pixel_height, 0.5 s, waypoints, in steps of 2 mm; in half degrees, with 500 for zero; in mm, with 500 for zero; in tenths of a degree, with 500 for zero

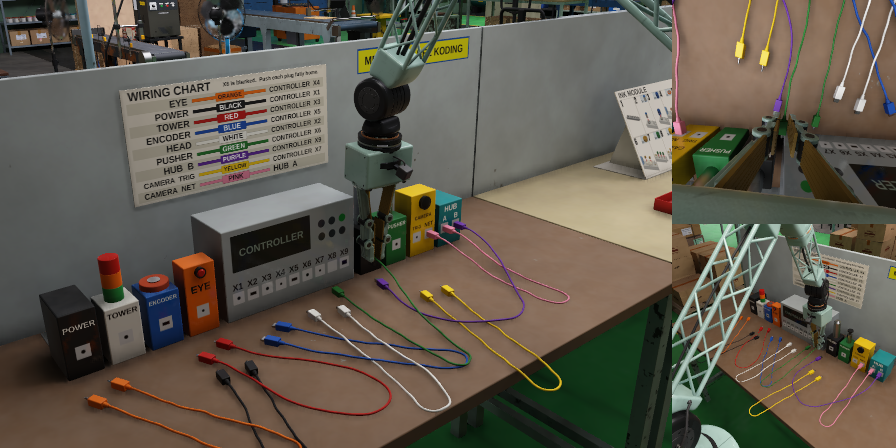R 72 595 1343, -4 100 7, -83 0 -56, 15. Base. Camera 1540, -1 37 93, 100 2 0

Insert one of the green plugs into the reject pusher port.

R408235472499495499485 B499500500
